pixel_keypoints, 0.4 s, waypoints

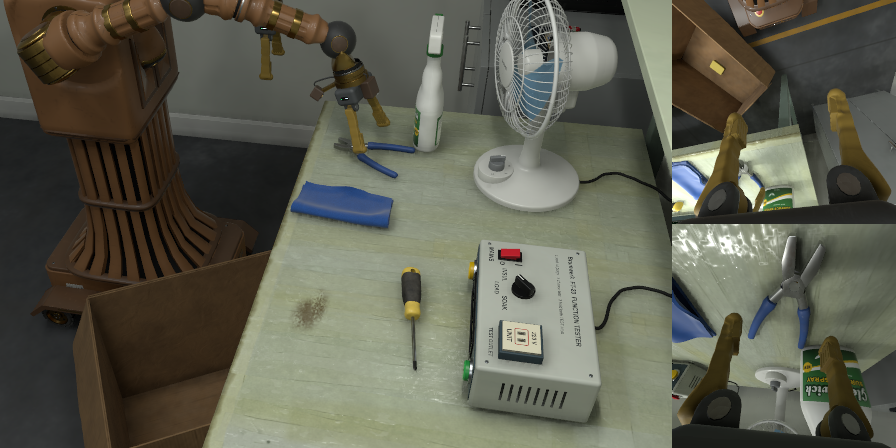R 73 -188 1502, 33 81 47, 48 -58 66, 96. L -146 -370 1651, 0 75 66, 17 -65 74, 100. Camera 1655, 0 -75 -66

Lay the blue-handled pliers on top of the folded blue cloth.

R520311511526409511550366510 L432184500
